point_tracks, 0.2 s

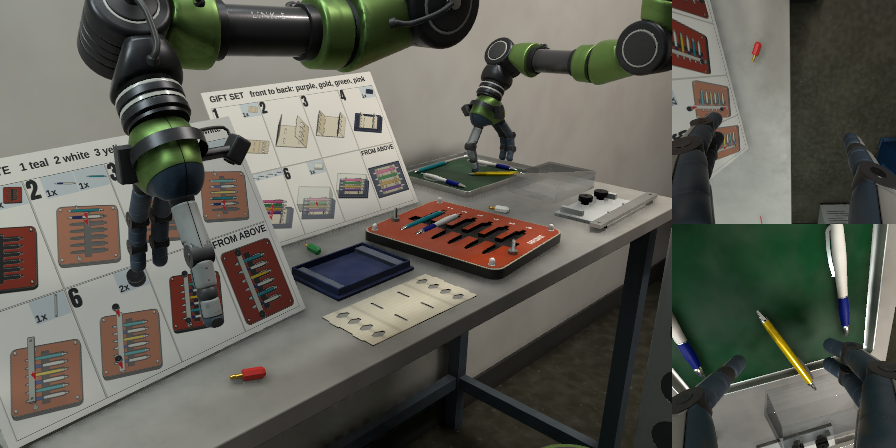R 366 -152 1566, 15 93 33, 82 -30 48, 84, tips 0 -51 146, 12 50 146, -12 50 147. L -149 52 619, 1 94 34, 58 28 -77, 126, tips 0 75 145, 12 -74 147, -12 -74 147. Base. Camera 449, -1 -94 -34
0: (485.9, 108.7, 1.527)
1: (473.9, 164.5, 1.541)
2: (505.1, 153.3, 1.592)
3: (0.000, -0.051, 0.146)
4: (0.012, 0.050, 0.146)
5: (-0.012, 0.050, 0.147)
10: (163.5, 153.9, 0.578)
11: (209.8, 308.3, 0.563)
12: (147.8, 254.5, 0.675)
13: (0.000, 0.075, 0.145)
14: (0.012, -0.074, 0.147)
15: (-0.012, -0.074, 0.147)
base: (0.000, 0.000, 0.000)

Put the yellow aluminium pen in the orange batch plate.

0: (485.9, 110.4, 1.529)
1: (478.1, 166.7, 1.535)
2: (501.0, 154.2, 1.603)
4: (0.012, 0.051, 0.146)
10: (163.6, 153.9, 0.578)
11: (209.8, 308.3, 0.563)
12: (147.8, 254.6, 0.675)
